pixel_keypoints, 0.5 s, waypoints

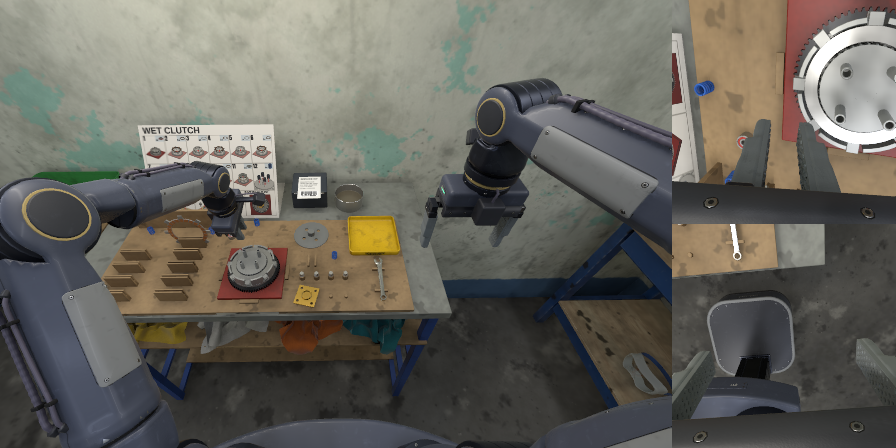R 212 25 513, 0 70 72, 100 -1 1, 110. L -257 19 813, 3 50 87, -3 87 -50, 20. Base. Camera 723, 0 -70 -72

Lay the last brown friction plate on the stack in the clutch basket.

R647437500 L344482458373499496375467468 B500500500
